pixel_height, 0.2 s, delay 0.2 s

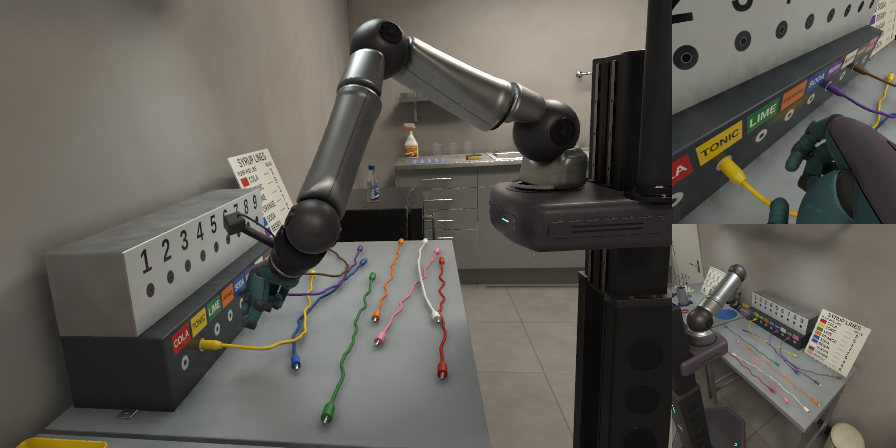R -174 323 773, -45 89 -8, -23 -3 97, 15, tips 17 26 106, 17 68 108, 6 43 74, -10 40 66, -21 39 59. Base. Camera 416, -1 21 98, 100 7 0

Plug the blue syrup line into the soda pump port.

R261317096503464496501i500500499m500500500r500500500l500500500 B500500500
